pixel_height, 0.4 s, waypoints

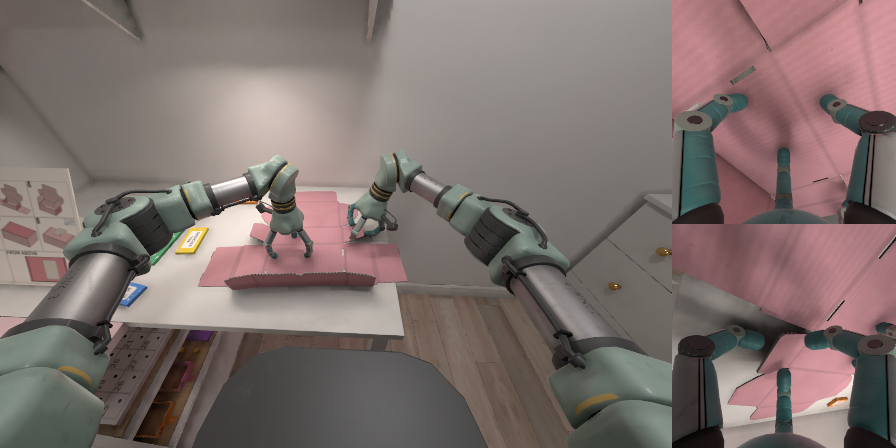R 66 497 517, -34 94 -1, -94 -34 -3, 49, tips 0 -32 134, 29 16 133, -29 16 133. L -131 501 459, 0 100 -1, -3 1 100, 90, tips 0 53 147, 47 -27 147, -45 -26 147. Base. Camera 518, 0 66 75, 100 0 0

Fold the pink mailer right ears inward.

R348231022500500500499t500500500i500500500m501500499 L291249006501499500499t500500499i495501501m495500500 B500500500
